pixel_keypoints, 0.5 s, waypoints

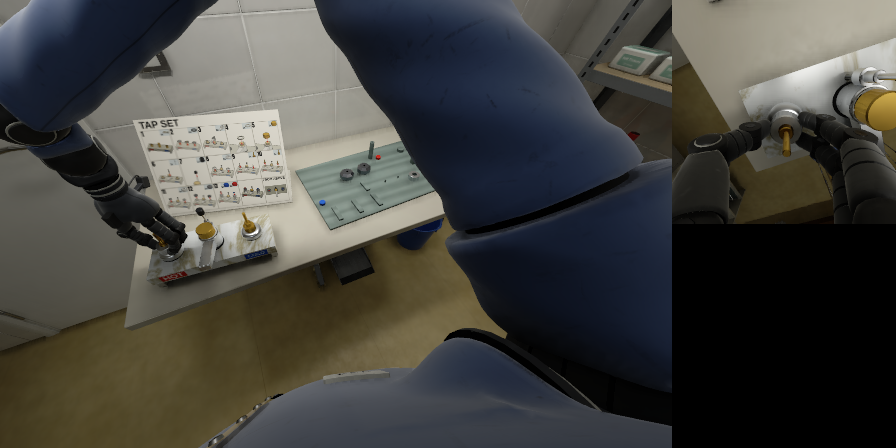R -443 51 589, -1 65 76, 100 4 -2, 31, tips 0 -27 176, 15 27 178, -15 26 178. Base. Camera 589, 0 -64 -77

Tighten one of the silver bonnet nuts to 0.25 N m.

R297478500327519515328535482t500519493i500484495m500485495 B500500500
